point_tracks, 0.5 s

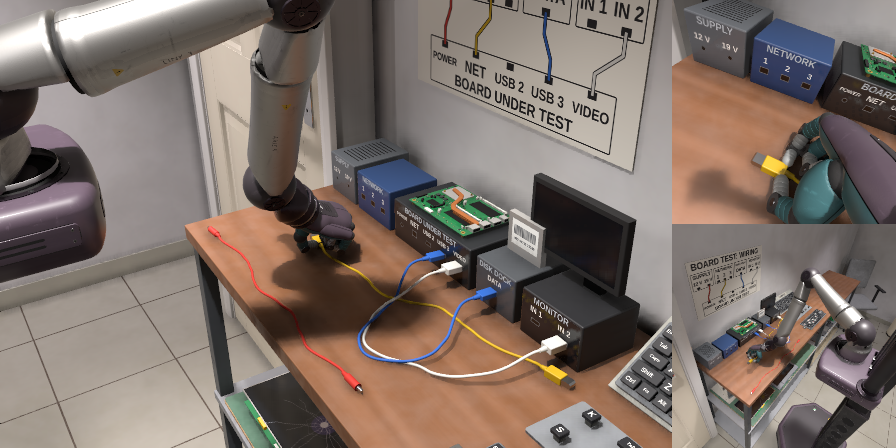R -25 42 1281, -12 67 73, 89 -25 37, 3, tips 19 33 107, 19 59 108, 7 45 63, -10 42 56, -22 41 51. Base. Camera 637, -5 -88 -47
0: (328.5, 198.7, 1.193)
1: (314.2, 249.4, 1.277)
2: (326.6, 245.8, 1.285)
3: (0.019, 0.033, 0.107)
4: (0.019, 0.059, 0.108)
5: (0.007, 0.045, 0.063)
6: (-0.010, 0.042, 0.056)
7: (-0.022, 0.041, 0.051)
base: (0.000, 0.000, 0.000)

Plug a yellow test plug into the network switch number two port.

0: (302.9, 165.3, 1.238)
1: (292.9, 215.6, 1.323)
2: (303.5, 213.1, 1.330)
3: (0.018, 0.041, 0.102)
4: (0.020, 0.049, 0.102)
5: (0.007, 0.046, 0.062)
6: (-0.010, 0.043, 0.055)
7: (-0.022, 0.042, 0.050)
